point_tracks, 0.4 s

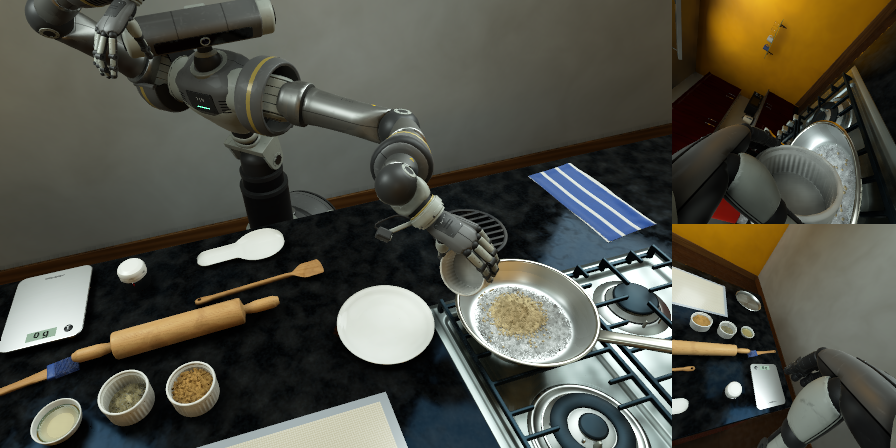R -410 -321 951, 6 76 65, -49 59 -64, 81, tips 13 -10 103, 18 89 104, 3 89 105, -11 90 102, -24 88 86. L 237 79 849, 45 67 59, -64 -22 73, 81, tips 14 13 102, 18 -83 104, 4 -81 106, -10 -77 103, -23 -73 92. Camera 809, -6 -76 -65
0: (107.8, -1.2, 0.873)
1: (148.7, 53.5, 0.983)
2: (110.3, 72.3, 0.918)
3: (0.013, -0.010, 0.103)
4: (0.018, 0.089, 0.104)
5: (0.003, 0.089, 0.105)
6: (-0.011, 0.090, 0.102)
7: (-0.024, 0.088, 0.086)
10: (446.6, 222.4, 0.778)
11: (444.7, 259.5, 0.886)
12: (492.5, 275.6, 0.812)
13: (0.014, 0.013, 0.102)
14: (0.018, -0.083, 0.104)
15: (0.004, -0.081, 0.106)
16: (-0.010, -0.077, 0.103)
17: (-0.023, -0.073, 0.092)

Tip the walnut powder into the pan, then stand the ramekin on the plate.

0: (107.9, -1.4, 0.873)
1: (148.8, 53.3, 0.983)
2: (110.3, 72.1, 0.919)
10: (427.7, 215.4, 0.805)
11: (419.4, 266.0, 0.892)
12: (460.3, 277.3, 0.832)
13: (0.010, -0.010, 0.105)
14: (0.017, -0.057, 0.105)
15: (0.004, -0.057, 0.103)
16: (-0.010, -0.075, 0.103)
